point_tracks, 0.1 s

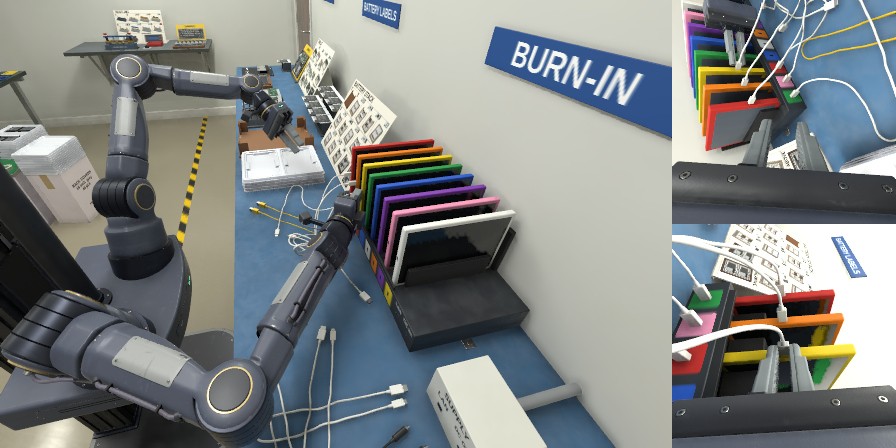R 57 -73 813, 35 -60 72, 1 -77 -64, 11. L -118 -239 941, 63 77 -1, -47 40 79, 26. Base. Camera 607, 1 -77 -64
0: (341.4, 222.3, 0.726)
1: (356.2, 200.0, 0.823)
2: (356.8, 190.2, 0.803)
10: (271.5, 114.6, 0.942)
11: (293.5, 149.3, 0.959)
12: (299.1, 140.2, 0.922)
base: (0.000, 0.000, 0.000)

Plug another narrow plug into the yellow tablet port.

0: (342.9, 222.4, 0.727)
1: (358.2, 199.8, 0.823)
2: (358.8, 191.1, 0.805)
10: (271.7, 114.7, 0.943)
11: (293.7, 149.4, 0.960)
12: (299.3, 140.3, 0.923)
